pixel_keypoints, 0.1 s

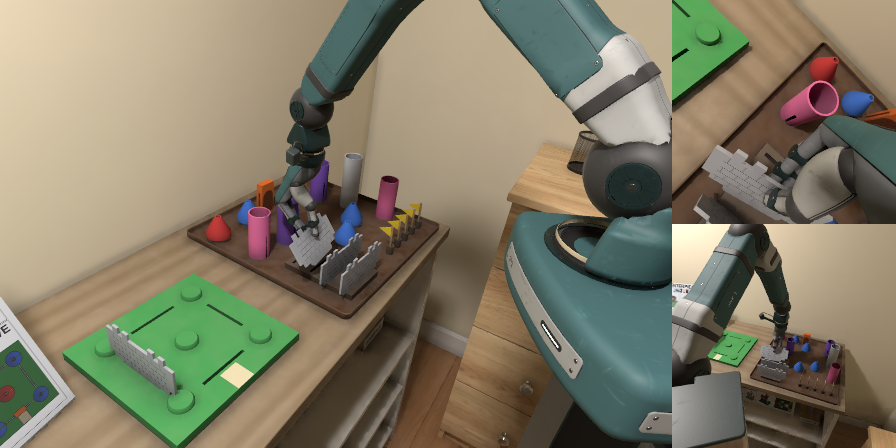R -51 15 879, 40 90 18, -73 19 65, 1, tips 15 36 124, 22 51 125, 4 54 124. Base. Camera 557, 9 -86 -51

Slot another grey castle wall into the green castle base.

R431435452461524450455527447t501504498i500496499m500498499 B500500500
